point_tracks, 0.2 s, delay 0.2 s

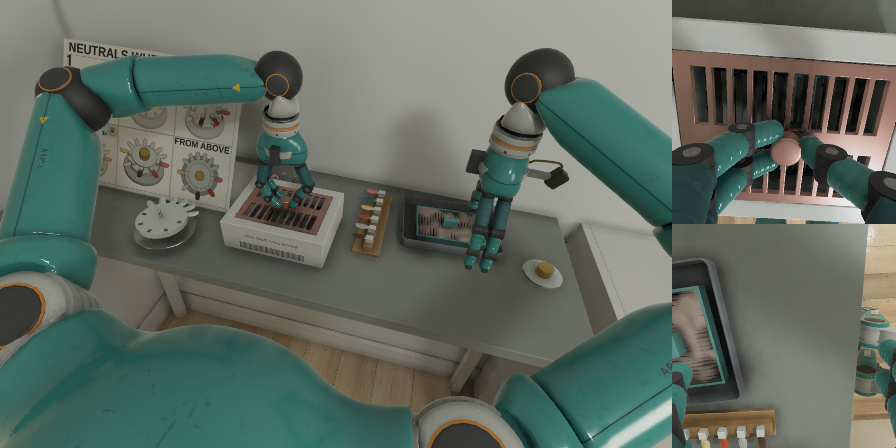R 225 7 587, -6 75 66, -25 63 -73, 126, tips 0 -75 146, 12 74 146, -12 74 146. L -99 -48 710, -6 74 67, 97 20 -14, 10, tips 0 18 145, 12 -9 146, -12 -10 146. Base. Camera 1326, 6 -74 -67
0: (502.5, 163.7, 0.508)
1: (474.2, 200.8, 0.641)
2: (477.2, 259.8, 0.534)
3: (0.000, -0.075, 0.146)
4: (0.012, 0.074, 0.146)
5: (-0.012, 0.074, 0.146)
10: (281.2, 143.0, 0.630)
11: (291.3, 199.5, 0.708)
12: (276.4, 196.5, 0.712)
13: (0.000, 0.018, 0.145)
14: (0.012, -0.009, 0.146)
15: (-0.012, -0.010, 0.146)
base: (0.000, 0.000, 0.000)

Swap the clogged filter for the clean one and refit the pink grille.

0: (502.4, 163.4, 0.508)
1: (474.1, 200.5, 0.641)
2: (477.2, 259.5, 0.534)
10: (281.4, 142.1, 0.629)
11: (292.4, 199.0, 0.707)
12: (275.4, 195.7, 0.712)
13: (0.000, 0.021, 0.145)
14: (0.012, -0.011, 0.146)
15: (-0.012, -0.013, 0.146)
